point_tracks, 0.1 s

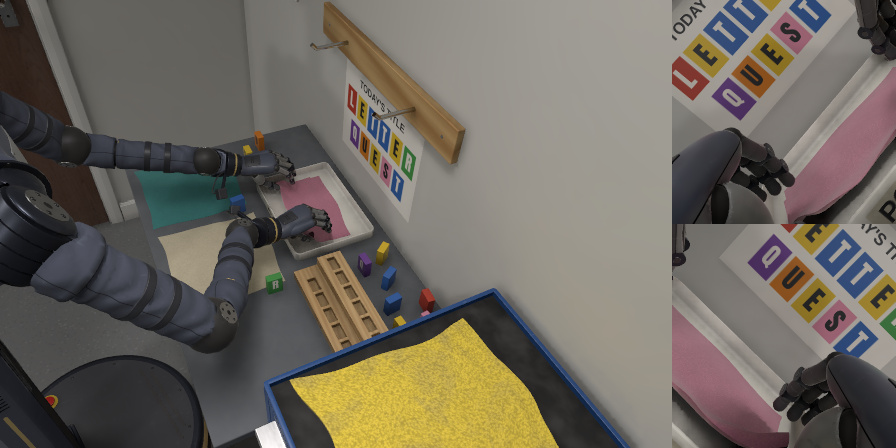R -55 16 1336, 47 40 78, 67 -75 -2, 32, tips 15 23 124, 21 70 126, 3 70 125, -13 72 122, -28 72 110. L -145 -112 1454, 48 40 78, -85 41 32, 32, tips 15 -24 124, 21 -71 126, 4 -71 126, -13 -71 123, -28 -73 110. Base. Camera 1011, 4 -69 -72
0: (287.2, 209.4, 1.242)
1: (306.3, 237.1, 1.336)
2: (319.9, 221.8, 1.335)
3: (0.015, 0.023, 0.124)
4: (0.021, 0.070, 0.126)
5: (0.003, 0.070, 0.125)
6: (-0.013, 0.072, 0.122)
7: (-0.028, 0.072, 0.110)
10: (256.1, 160.9, 1.361)
11: (274.4, 186.4, 1.463)
12: (290.1, 178.0, 1.446)
13: (0.015, -0.024, 0.124)
14: (0.021, -0.071, 0.126)
15: (0.004, -0.071, 0.126)
16: (-0.013, -0.071, 0.123)
17: (-0.028, -0.073, 0.110)
base: (0.000, 0.000, 0.000)

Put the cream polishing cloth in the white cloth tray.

0: (284.6, 207.3, 1.234)
1: (302.7, 236.9, 1.328)
2: (318.9, 218.7, 1.327)
3: (0.015, 0.019, 0.125)
4: (0.021, 0.075, 0.125)
5: (0.004, 0.074, 0.125)
6: (-0.012, 0.075, 0.121)
7: (-0.028, 0.076, 0.109)
10: (253.9, 158.5, 1.353)
11: (270.7, 185.3, 1.456)
12: (289.2, 175.6, 1.437)
13: (0.015, -0.019, 0.124)
14: (0.021, -0.075, 0.126)
15: (0.004, -0.075, 0.125)
16: (-0.013, -0.075, 0.121)
17: (-0.028, -0.077, 0.109)
